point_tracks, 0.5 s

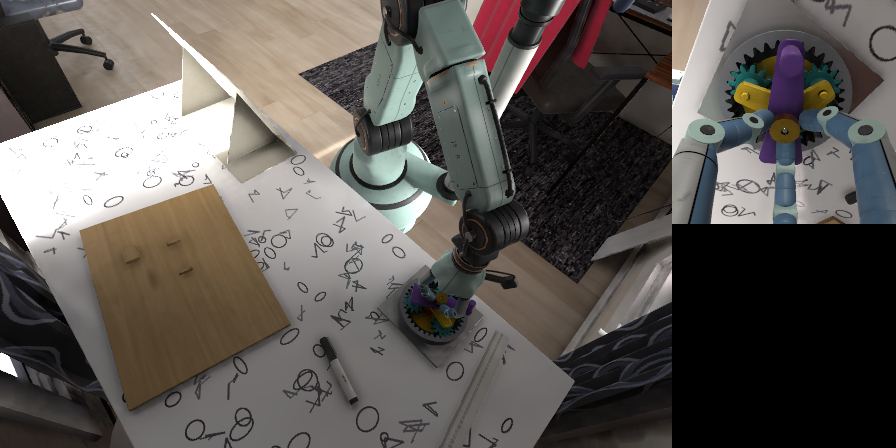R 214 150 754, -8 59 81, -68 55 -47, 23, tips 0 -18 146, 18 13 146, -14 10 145. Base. Camera 753, 9 -59 -80
0: (460.5, 267.7, 0.658)
1: (445.0, 289.6, 0.764)
2: (433.7, 303.0, 0.744)
3: (0.000, -0.018, 0.146)
4: (0.018, 0.013, 0.146)
5: (-0.014, 0.010, 0.145)
base: (0.000, 0.000, 0.000)

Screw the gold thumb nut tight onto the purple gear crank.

0: (460.0, 267.1, 0.659)
1: (445.7, 296.0, 0.756)
2: (433.0, 295.7, 0.754)
3: (0.000, -0.008, 0.142)
4: (0.010, 0.006, 0.141)
5: (-0.006, 0.003, 0.141)
